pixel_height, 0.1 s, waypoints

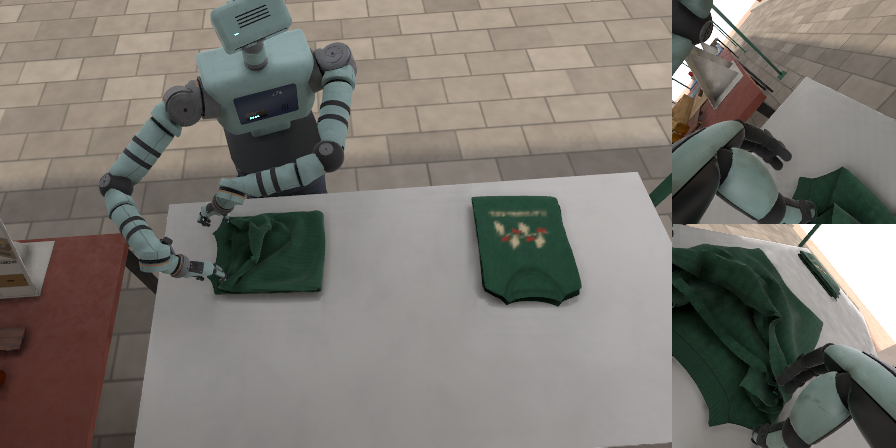R -413 1228 526, 1 100 0, 100 -1 3, 45, tips 13 11 104, 18 68 105, 3 68 105. L -421 1227 720, 3 100 1, 100 -3 3, 45, tips 13 -11 105, 18 -68 105, 3 -68 105. Base. Camera 1284, -3 87 50, 100 4 0

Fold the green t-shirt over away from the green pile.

R202273089500500503499t500499500i500500500m500501500 L208215090500500503499t500500500i500500500m500500500 B500500500
